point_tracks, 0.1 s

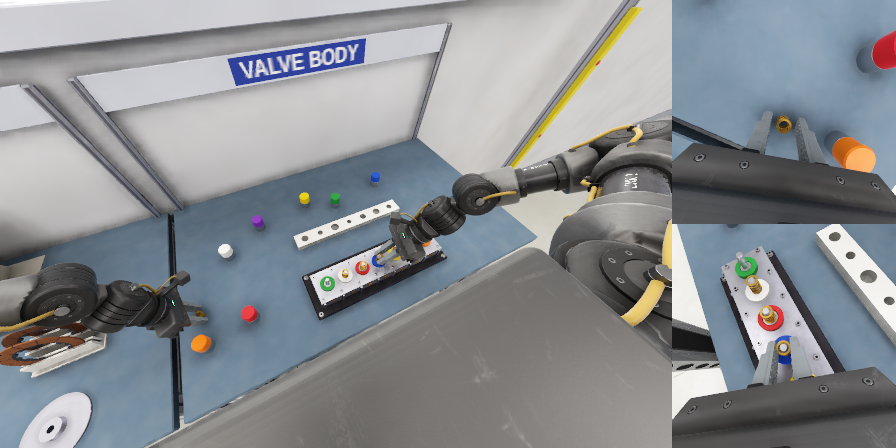R 130 96 653, -60 56 57, -17 -79 59, 18. L -373 246 609, 21 44 87, 64 61 -46, 33. Base. Camera 653, 0 -60 -80
0: (412.6, 234.1, 0.585)
1: (381.6, 261.8, 0.642)
2: (377.8, 250.5, 0.664)
10: (157.9, 309.3, 0.504)
11: (201.3, 321.7, 0.596)
12: (194.3, 306.1, 0.621)
base: (0.000, 0.000, 0.000)

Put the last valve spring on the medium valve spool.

0: (412.6, 234.0, 0.585)
1: (380.7, 259.0, 0.647)
2: (378.7, 253.0, 0.659)
10: (157.9, 309.3, 0.504)
11: (199.3, 317.2, 0.603)
12: (196.2, 310.3, 0.614)
